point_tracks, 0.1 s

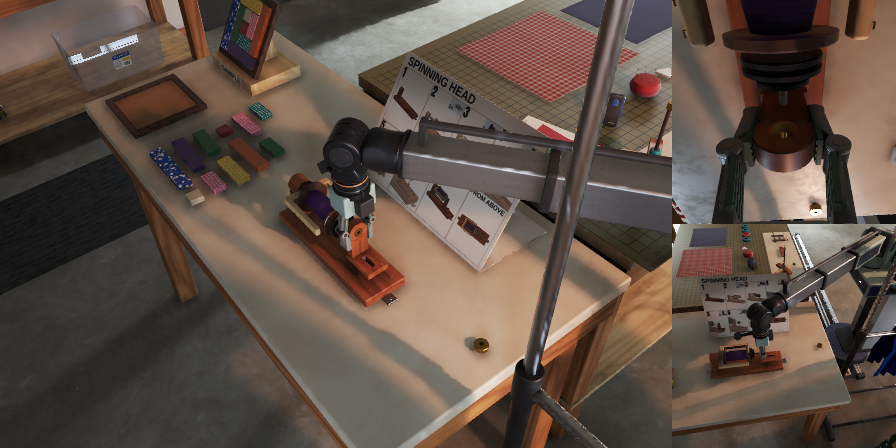R 40 23 1279, 9 70 71, 81 -46 35, 39. Camera 1011, -7 -72 -70
0: (351.1, 189.6, 1.194)
1: (343.5, 241.8, 1.269)
2: (367.6, 227.7, 1.290)

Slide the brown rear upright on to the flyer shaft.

0: (349.5, 194.0, 1.198)
1: (345.1, 244.1, 1.276)
2: (365.2, 231.8, 1.293)
